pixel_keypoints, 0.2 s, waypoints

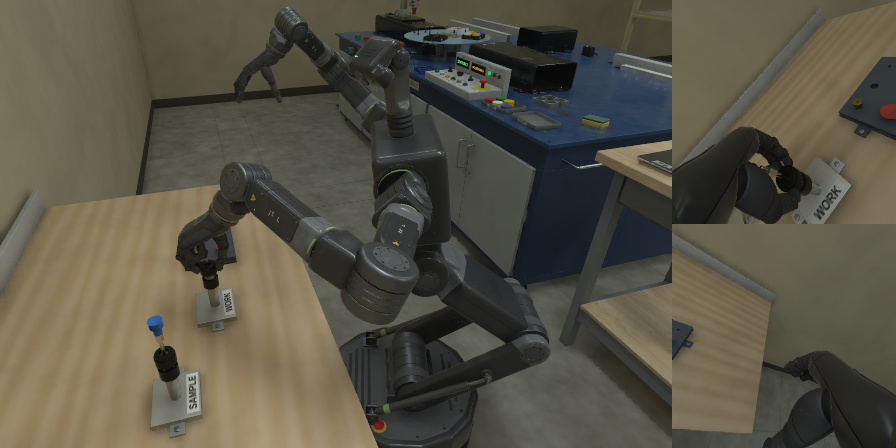R -223 -364 1323, 1 86 52, -100 -2 6, 96, tips 15 -12 123, 21 106 124, 4 106 125, -13 107 122, -28 104 102. L -260 84 926, 1 85 52, 100 1 -4, 27, tips 16 -25 124, 23 -67 125, 6 -68 125, -10 -43 56, -22 -42 51. Camera 1525, -1 -86 -52

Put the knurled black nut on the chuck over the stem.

R418247500 L362484500377563494365556506t500488497i499507498m500505498r500500500l501501501
